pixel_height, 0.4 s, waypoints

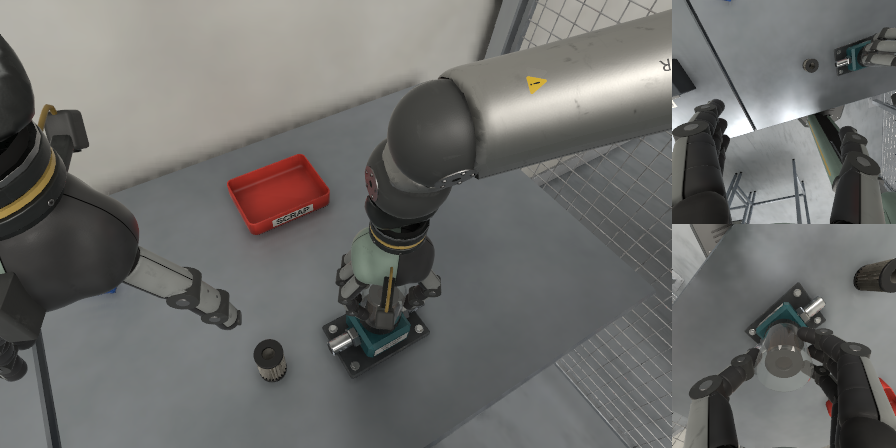R 69 512 261, 0 100 0, -99 0 11, 52, tips 0 -35 144, 23 24 146, 0 35 146, -23 26 147. L -155 303 132, 0 100 0, 99 0 12, 126, tips 0 76 145, 23 -74 147, 0 -74 147, -23 -74 147. Base. Camera 625, 1 80 60, 100 -1 0

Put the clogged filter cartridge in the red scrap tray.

R382295117500428501485t500533489i500483495m500481496r500482495 L121323322500500500500 B500500500
